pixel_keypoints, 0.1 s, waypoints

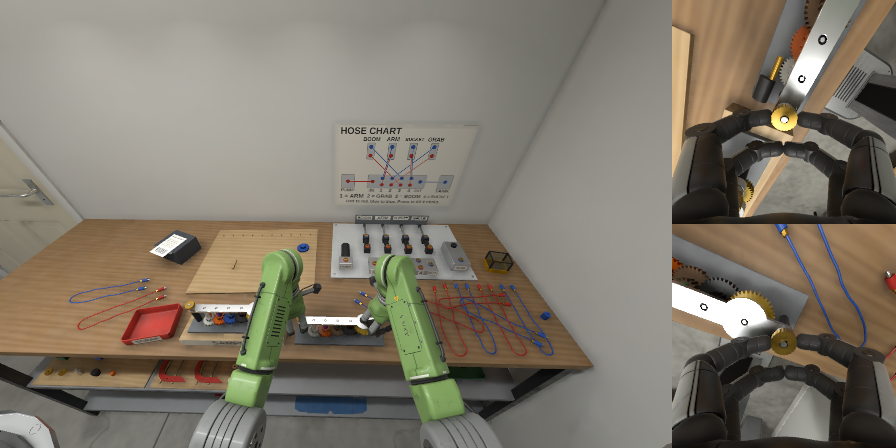R 136 305 697, 0 77 64, 92 -24 29, 21, tips 18 -18 131, 18 19 131, -18 7 128, -18 -7 128. L -125 295 709, 0 77 63, 39 58 -71, 21, tips 18 19 130, 18 -18 132, -18 -7 129, -18 7 128. Base. Camera 761, 0 -77 -63

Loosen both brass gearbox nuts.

R547619499533651510550652488t500498500i500502500m500502500r500498500 L454605512457651504460628516t500502500i500500500m500498500r500502500 B500500500
